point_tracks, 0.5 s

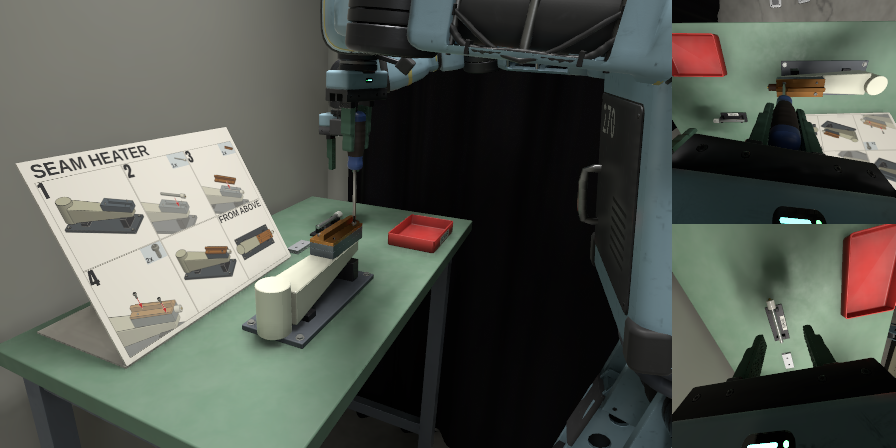R 19 -140 1099, 0 95 32, 89 15 -43, 52. L 35 -143 806, -2 94 34, -65 24 -72, 29. Base. Camera 1239, 1 -94 -33
0: (343.3, 113.5, 1.060)
1: (329.6, 163.2, 1.115)
2: (356.6, 166.0, 1.084)
10: (357.0, 70.2, 0.766)
11: (345.7, 143.6, 0.789)
12: (363.1, 140.3, 0.824)
base: (0.000, 0.000, 0.000)

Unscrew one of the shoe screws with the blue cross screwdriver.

0: (343.2, 113.7, 1.060)
1: (329.5, 163.4, 1.115)
2: (356.5, 166.2, 1.084)
10: (356.7, 72.1, 0.766)
11: (352.6, 144.6, 0.797)
12: (355.5, 142.8, 0.815)
